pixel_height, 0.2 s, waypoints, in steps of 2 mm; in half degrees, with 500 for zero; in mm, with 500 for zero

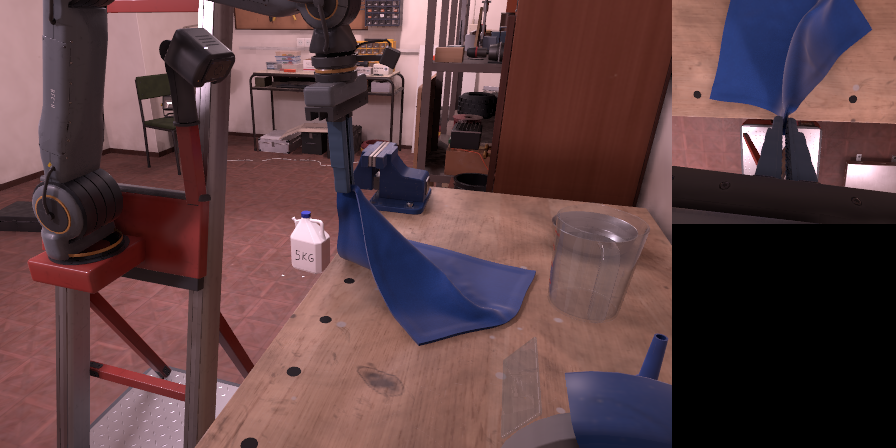R 13 255 747, 8 100 2, -43 5 -90, 5. Camera 1301, 0 40 92, 100 1 0

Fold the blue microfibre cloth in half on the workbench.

R351182518499501500502
